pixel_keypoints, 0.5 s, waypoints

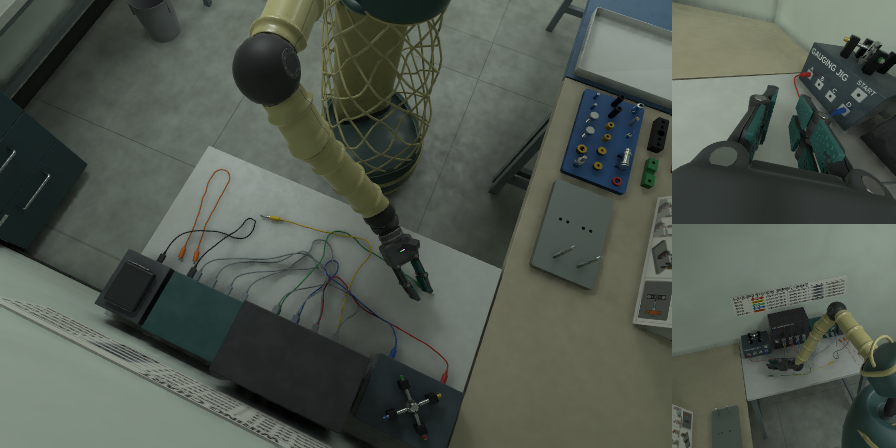R 217 171 1084, 46 88 9, -86 47 -18, 27. Base. Camera 1175, 2 -32 -95

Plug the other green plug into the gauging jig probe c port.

R556533507590572515579590513 B500500500
